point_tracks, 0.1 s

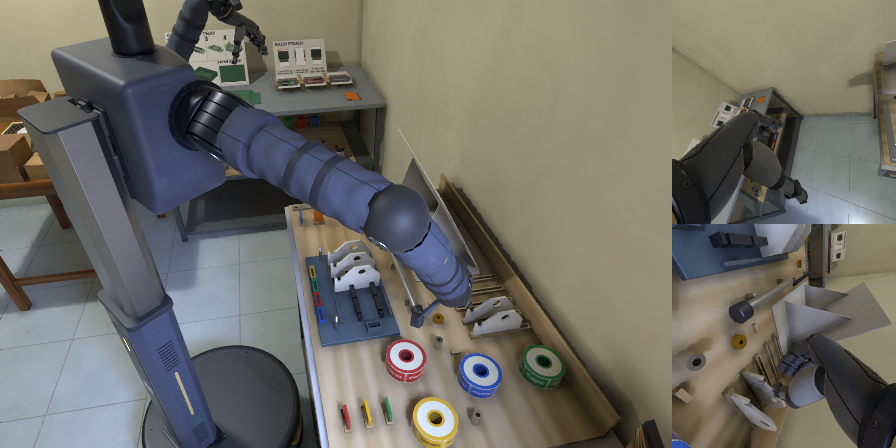R 309 179 1035, 64 50 58, -31 -53 79, 17, tips 15 31 124, 21 62 125, 4 62 125, -12 63 121, -28 65 110. L -265 -517 1319, 1 79 62, -67 46 -58, 96, tips 15 12 123, 21 -106 124, 4 -106 125, -13 -107 122, -28 -104 102. Base. Camera 891, -1 -79 -62
0: (438.2, 276.0, 0.965)
1: (467.3, 302.6, 1.020)
2: (459.1, 292.4, 1.049)
3: (0.015, 0.031, 0.124)
4: (0.021, 0.062, 0.125)
5: (0.004, 0.062, 0.125)
6: (-0.012, 0.063, 0.121)
7: (-0.028, 0.065, 0.110)
10: (243.6, 12.2, 1.245)
11: (233.8, 59.3, 1.285)
12: (263.4, 50.4, 1.353)
13: (0.015, 0.012, 0.123)
14: (0.021, -0.106, 0.124)
15: (0.004, -0.106, 0.125)
16: (-0.013, -0.107, 0.122)
17: (-0.028, -0.104, 0.102)
base: (0.000, 0.000, 0.000)

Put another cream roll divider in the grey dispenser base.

0: (440.7, 277.2, 0.964)
1: (469.8, 303.9, 1.018)
2: (461.3, 293.5, 1.048)
4: (0.020, 0.063, 0.125)
10: (243.4, 12.2, 1.245)
11: (233.6, 59.3, 1.285)
12: (263.2, 50.4, 1.353)
